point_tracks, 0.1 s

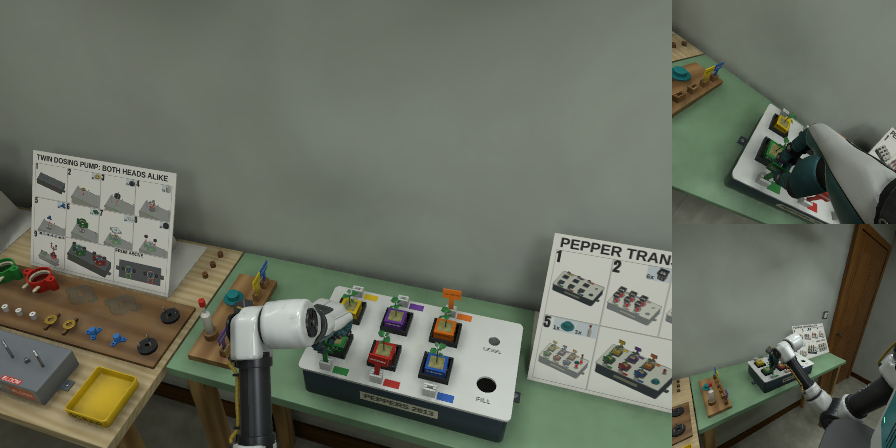R -22 221 1077, 9 73 68, 40 -65 65, 0, tips 15 38 124, 24 52 126, 6 52 126, -10 43 56, -22 42 51. Base. Camera 997, -6 -78 -63
0: (315.9, 300.9, 0.996)
1: (321.0, 346.6, 1.070)
2: (325.5, 338.2, 1.083)
3: (0.015, 0.038, 0.124)
4: (0.024, 0.052, 0.126)
5: (0.006, 0.052, 0.126)
6: (-0.010, 0.043, 0.056)
7: (-0.022, 0.042, 0.051)
base: (0.000, 0.000, 0.000)

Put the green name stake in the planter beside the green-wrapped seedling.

0: (316.1, 301.1, 0.996)
1: (320.4, 348.4, 1.069)
2: (326.6, 336.7, 1.086)
3: (0.015, 0.033, 0.124)
4: (0.024, 0.060, 0.126)
5: (0.006, 0.060, 0.126)
6: (-0.011, 0.042, 0.056)
7: (-0.021, 0.041, 0.051)
